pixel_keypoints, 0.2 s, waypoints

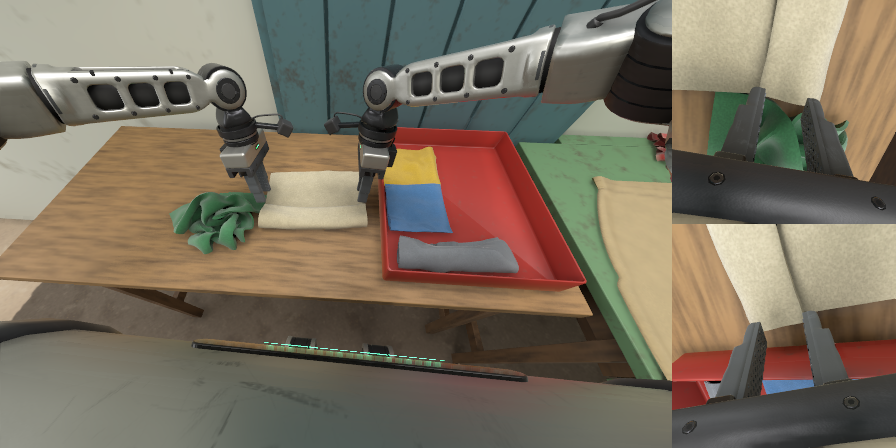R 60 -74 510, -11 69 71, 4 -71 70, 30. L -167 -74 509, 8 70 71, -7 71 -70, 30. Base. Head 5 58. Camera 1270, 0 -53 -85

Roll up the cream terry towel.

R539386446526470476525441476 L400385449421470479427443478 B500500500
